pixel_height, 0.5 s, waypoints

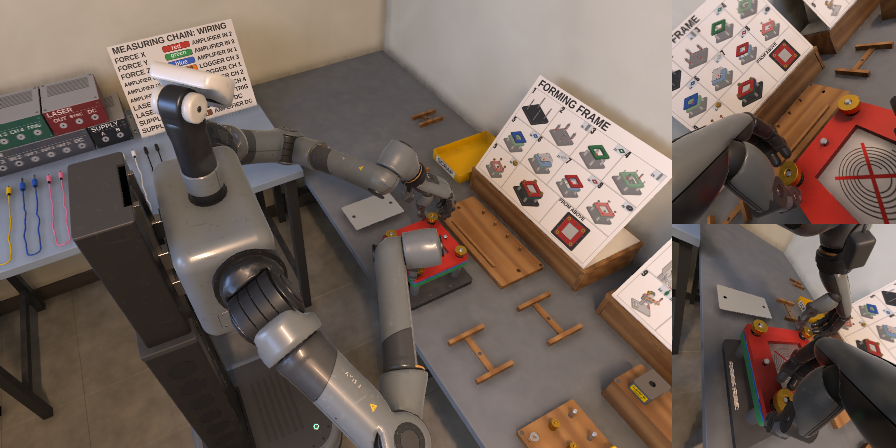R 163 895 675, 0 100 0, 31 1 95, 39, tips 18 18 124, 26 73 125, 6 73 125, -15 73 121. L 227 892 841, 0 100 1, -99 0 -16, 37, tips 17 -20 124, 26 -74 124, 6 -73 125, -15 -74 121. Base. Camera 1014, -2 74 67, 100 3 0

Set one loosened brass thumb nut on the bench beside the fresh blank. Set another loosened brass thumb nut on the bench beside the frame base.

R416267118500489500472t501520496i499489498m500493498r501492500 L431215120500489500469t502479496i499514498m500511498r501511500 B500500500
